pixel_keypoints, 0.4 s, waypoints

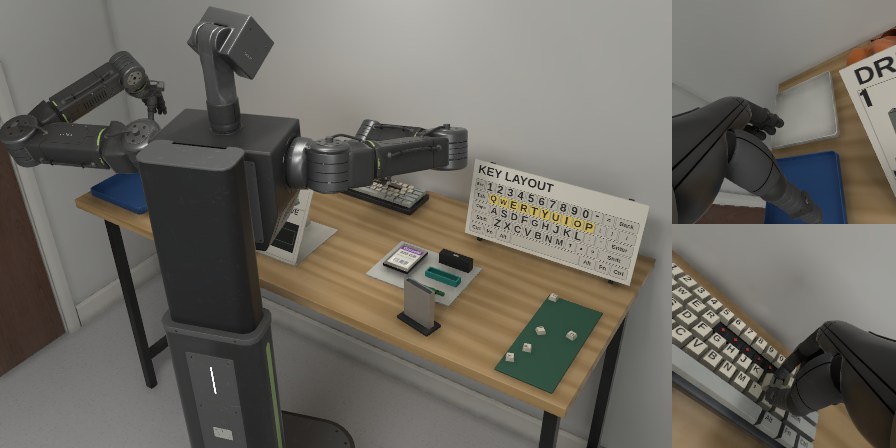R 140 -124 2071, 4 84 54, 59 -46 66, 4, tips 13 27 104, 13 51 105, 5 36 60, -8 34 53, -18 33 48. L -478 -282 1988, 4 84 54, -12 54 -83, 81, tips 13 10 103, 18 -89 104, 3 -90 105, -11 -90 102, -24 -88 86. Base. Camera 1096, -5 -84 -54

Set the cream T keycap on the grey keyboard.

R533363533533421534535418531t500504499i500497499m500501501r500500500l500500500 L312278500315354500327330500 B500500500
